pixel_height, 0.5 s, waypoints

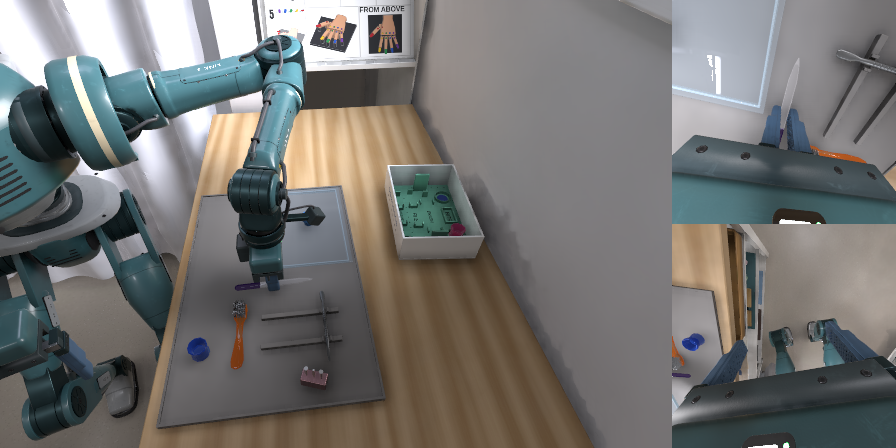R -374 473 171, 0 100 0, -89 0 -46, 110. L -109 547 391, 0 100 0, 15 0 -99, 11. Base. Camera 565, 1 72 70, 100 -1 0

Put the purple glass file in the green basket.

R029390092 L268253092500498500490 B500500500
